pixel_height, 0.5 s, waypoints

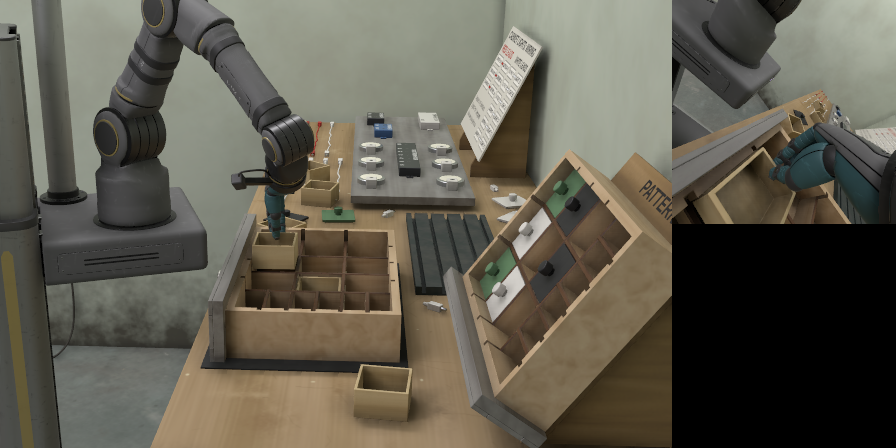R -93 493 1415, 1 100 5, -15 -5 99, 0, tips 14 34 104, 18 45 105, 3 42 105. Base. Camera 593, 0 32 95, 100 -1 0

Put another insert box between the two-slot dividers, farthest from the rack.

R276236090500501500501t502538475i498477486m502482487
